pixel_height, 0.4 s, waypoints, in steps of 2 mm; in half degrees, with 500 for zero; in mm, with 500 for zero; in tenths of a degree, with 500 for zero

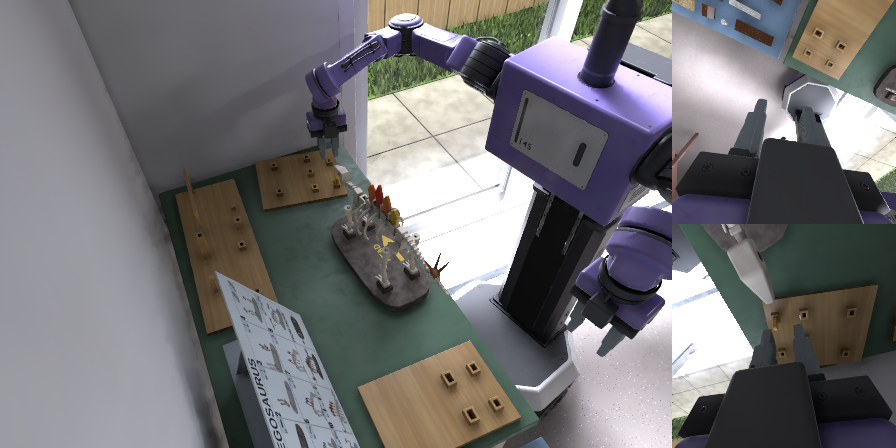R -56 858 1050, 0 100 0, -96 0 -26, 23. L 350 672 381, 0 100 0, -59 0 80, 40. Base. Camera 1822, -3 74 68, 100 4 0

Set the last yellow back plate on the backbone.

R332157452500502500500 L590333575500500500500 B500500500
